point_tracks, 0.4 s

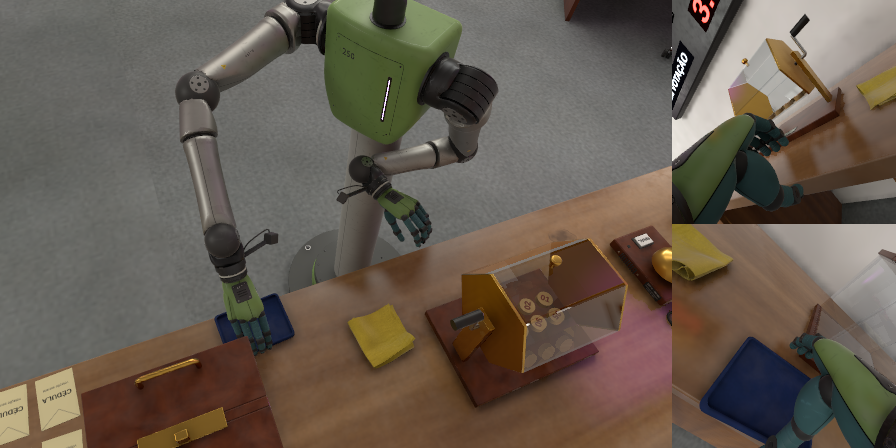R -187 224 1121, -4 62 79, 44 72 -54, 96, tips 15 -26 114, 21 121 115, 4 122 116, -13 122 112, -28 118 92. L 192 39 1263, 39 84 39, -55 -12 83, 54, tips 15 -12 124, 21 -81 125, 4 -81 125, -13 -82 122, -28 -84 110. Camera 1094, 6 -56 -82
0: (248.9, 294.0, 1.027)
1: (245.4, 299.8, 1.152)
2: (263.1, 341.3, 1.090)
3: (0.015, -0.026, 0.114)
4: (0.021, 0.121, 0.115)
5: (0.004, 0.122, 0.116)
6: (-0.013, 0.122, 0.112)
7: (-0.028, 0.118, 0.092)
10: (392.9, 198.7, 1.217)
11: (399.5, 236.1, 1.294)
12: (418.8, 240.4, 1.233)
13: (0.015, -0.012, 0.124)
14: (0.021, -0.081, 0.125)
15: (0.004, -0.081, 0.125)
16: (-0.013, -0.082, 0.122)
17: (-0.028, -0.084, 0.110)

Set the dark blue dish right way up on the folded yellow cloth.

0: (249.9, 296.6, 1.024)
1: (245.8, 300.8, 1.150)
2: (263.3, 343.2, 1.090)
3: (0.015, -0.027, 0.114)
4: (0.022, 0.121, 0.115)
10: (393.0, 198.8, 1.217)
11: (399.6, 236.1, 1.294)
12: (418.8, 240.4, 1.233)
15: (0.004, -0.082, 0.125)
